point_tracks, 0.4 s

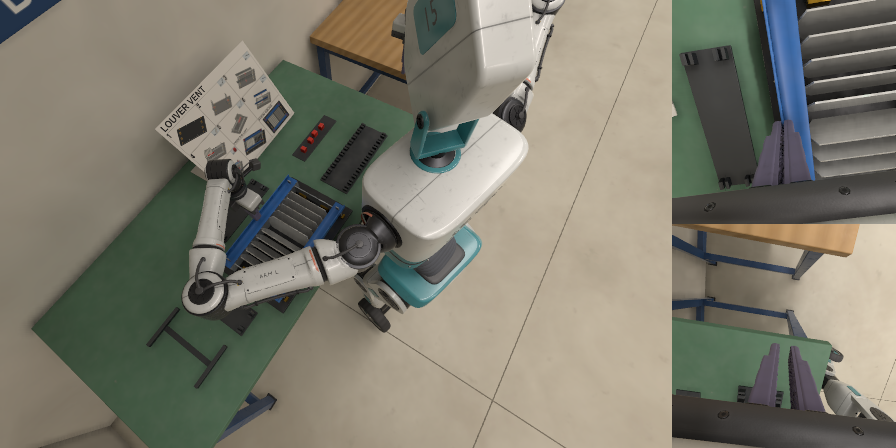R 249 -533 1043, 8 38 92, 84 46 -27, 13. L -259 -28 969, 7 38 92, 84 48 -26, 2. Base. Camera 929, -7 -38 -92
0: (412.1, 36.4, 0.932)
1: (402.3, 67.8, 1.047)
2: (411.0, 71.0, 1.038)
10: (241.2, 197.3, 0.858)
11: (257.3, 216.0, 0.966)
12: (252.0, 212.8, 0.972)
base: (0.000, 0.000, 0.000)

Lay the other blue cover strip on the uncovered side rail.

0: (412.0, 36.4, 0.932)
1: (402.3, 67.8, 1.047)
2: (411.0, 71.0, 1.038)
10: (241.3, 197.5, 0.859)
11: (258.8, 217.0, 0.966)
12: (250.7, 212.0, 0.975)
